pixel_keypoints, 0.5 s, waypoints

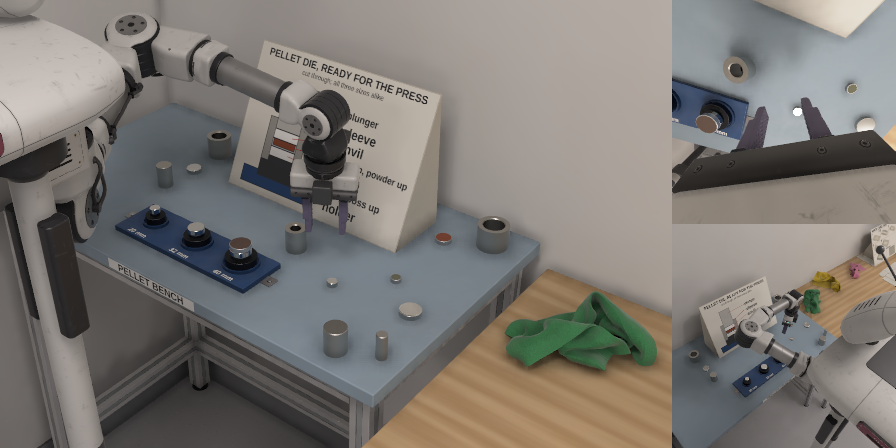R -18 1 1663, 0 78 63, 99 7 -9, 47. Base. Camera 992, 0 -84 -54

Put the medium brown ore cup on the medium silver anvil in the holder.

R581406513556490508589477525
